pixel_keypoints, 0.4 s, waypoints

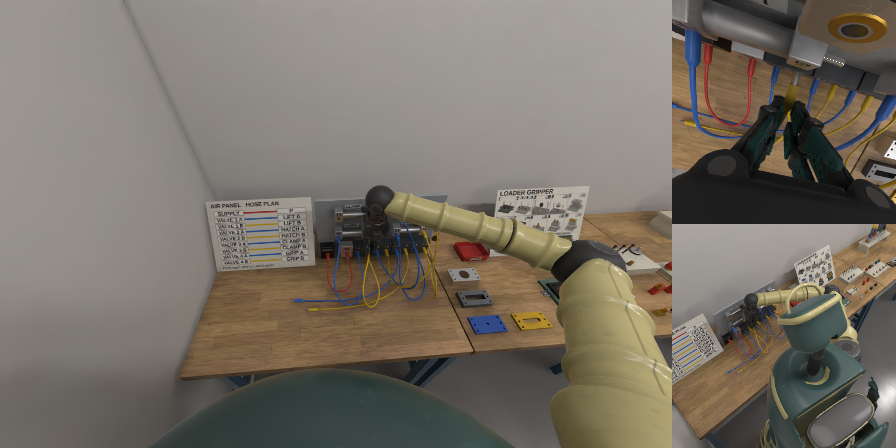R 126 80 828, -1 65 76, 100 -5 6, 12. Head 6 43. Camera 810, 0 -73 -68

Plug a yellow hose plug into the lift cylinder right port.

R536498505530529504535528504 E499500
